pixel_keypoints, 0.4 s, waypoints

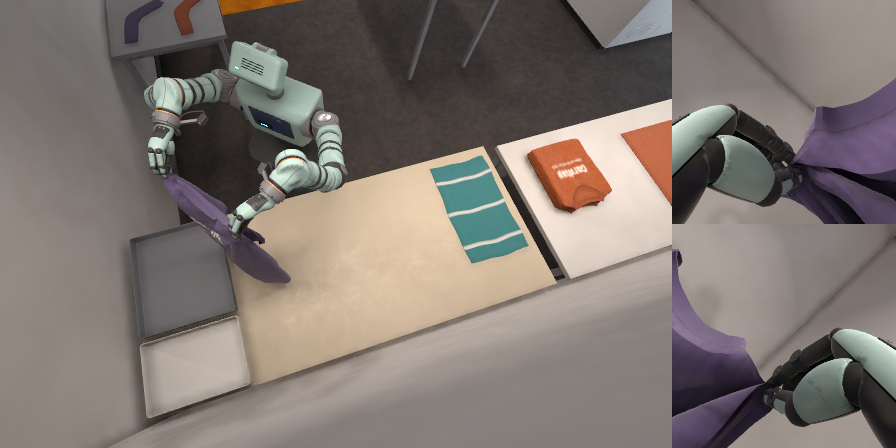R -442 -134 828, -13 85 51, -13 49 -86, 0, tips 16 37 103, 19 49 106, 5 42 103. L -236 19 778, -43 72 54, 49 -32 81, 0, tips 13 -36 102, 17 -49 105, 3 -48 105. Base. Camera 1430, 3 -34 -94

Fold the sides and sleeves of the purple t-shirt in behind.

R306330456315405448310408445t502528483i497475487m500493496 L413425462398487453393490451t505473484i499523489m501510495 B500500500
